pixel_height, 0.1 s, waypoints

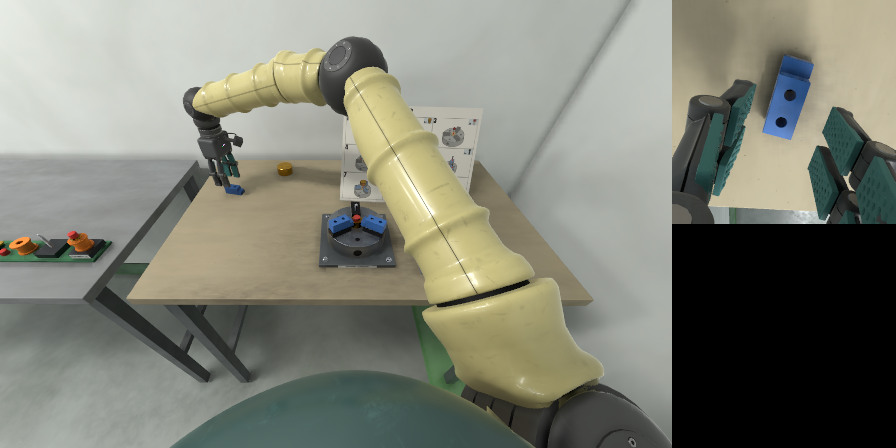R -371 458 709, -1 100 0, -23 0 -97, 50. Base. Head -21 44. Camera 522, 0 69 72, 100 0 0

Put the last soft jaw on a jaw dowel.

R230183033501498500490 B500500500 E501500
